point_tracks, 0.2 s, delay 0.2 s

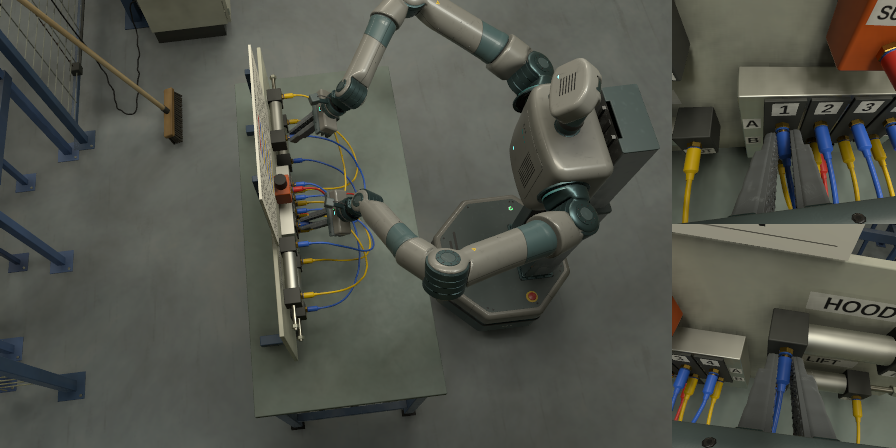R -126 -268 1823, -65 36 67, -12 -92 38, 15. L -92 -1 1833, -69 21 69, -12 -98 18, 14. Base. Camera 2715, -4 -38 -93
0: (318.5, 115.9, 1.743)
1: (294.0, 139.6, 1.817)
2: (292.9, 129.8, 1.830)
10: (331.8, 213.9, 1.750)
11: (304.1, 217.1, 1.836)
12: (305.3, 228.1, 1.830)
base: (0.000, 0.000, 0.000)

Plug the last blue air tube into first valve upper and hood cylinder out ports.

0: (315.1, 116.5, 1.745)
1: (290.0, 138.0, 1.821)
2: (289.4, 132.2, 1.828)
10: (328.3, 214.6, 1.750)
11: (300.5, 219.9, 1.834)
12: (301.2, 226.4, 1.830)
